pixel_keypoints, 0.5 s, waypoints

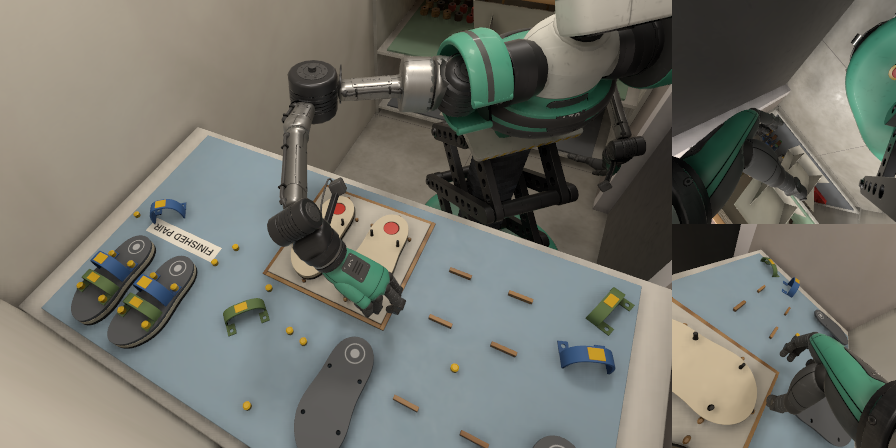R 61 127 725, 11 56 82, 90 30 -32, 64, tips 15 7 124, 24 87 125, 6 87 125, -10 41 66, -22 39 59. L 761 -184 1254, -30 -21 93, -87 -33 -36, 96, tips 15 12 123, 21 -106 124, 4 -106 125, -13 -107 122, -28 -104 102. Base. Camera 1596, -10 -57 -81

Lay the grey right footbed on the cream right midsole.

R502656411479681425536723409t500489500i500511500m500512500r500500500l500500500 L783414500 B500500500
